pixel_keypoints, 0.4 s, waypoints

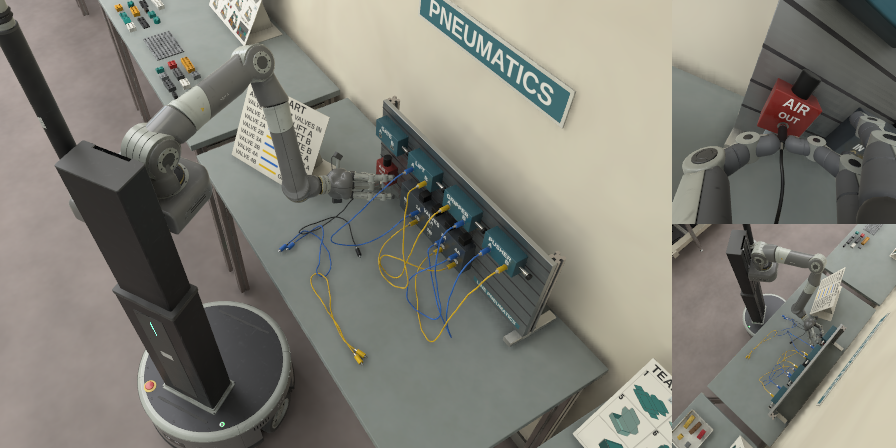R 127 -146 1961, 90 -12 43, 44 32 -84, 6, tips 0 -17 159, 30 94 176, 0 11 160, -30 94 176. Base. Camera 1515, -2 -64 -76

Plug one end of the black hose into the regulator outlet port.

R508436502539428500542430504t500522485i500501500m500467473r500500500 B500500500
